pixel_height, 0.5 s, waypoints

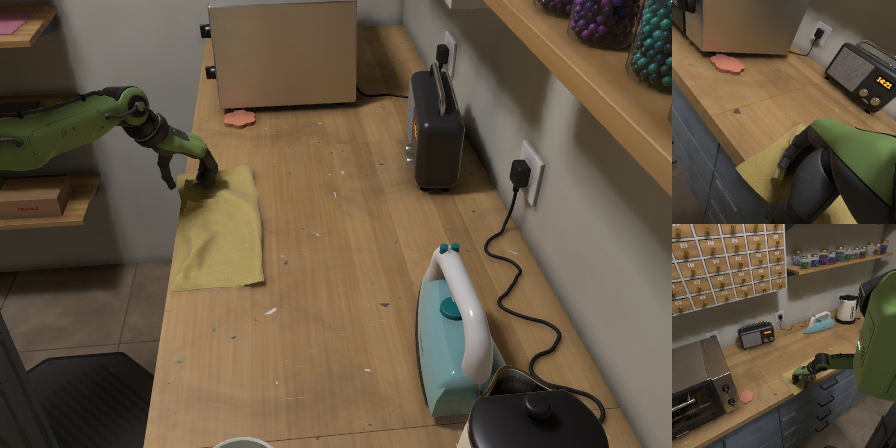R -298 671 1059, -10 99 8, 87 5 48, 42, tips 15 18 124, 21 75 126, 4 75 125, -12 76 122. Camera 692, 0 59 80, 100 0 0

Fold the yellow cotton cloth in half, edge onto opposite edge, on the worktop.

R185180020499500500500t500500500i500500500m500500501r500500500
